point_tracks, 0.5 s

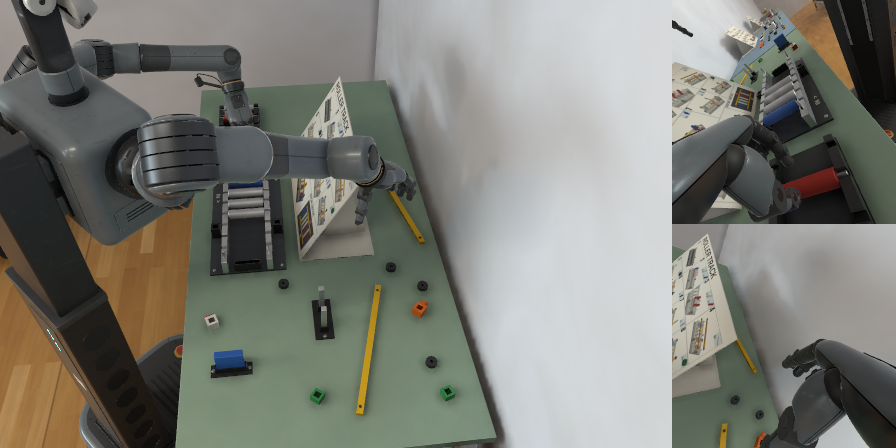R 87 -42 1200, -1 69 72, 67 -53 52, 96, tips 17 -13 122, 29 106 123, 6 107 125, -18 107 121. L -284 -247 1727, 0 70 72, -37 -67 65, 13, tips 17 -25 123, 25 -67 125, 6 -44 75, -13 -40 67. Base. Camera 1932, 1 -69 -72
0: (381.5, 156.6, 1.113)
1: (359.2, 217.2, 1.170)
2: (395.2, 187.8, 1.230)
3: (0.017, -0.013, 0.122)
4: (0.029, 0.106, 0.123)
5: (0.006, 0.107, 0.125)
6: (-0.018, 0.107, 0.121)
10: (232.9, 103.9, 1.640)
11: (236.4, 135.1, 1.737)
12: (239.5, 141.7, 1.716)
13: (0.017, -0.025, 0.123)
14: (0.025, -0.067, 0.125)
15: (0.006, -0.044, 0.075)
16: (-0.013, -0.040, 0.067)
base: (0.000, 0.000, 0.000)

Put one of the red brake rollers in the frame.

0: (381.6, 156.8, 1.113)
1: (359.3, 217.5, 1.170)
2: (395.2, 188.0, 1.230)
10: (233.6, 108.0, 1.650)
11: (237.0, 138.6, 1.747)
12: (240.1, 145.3, 1.726)
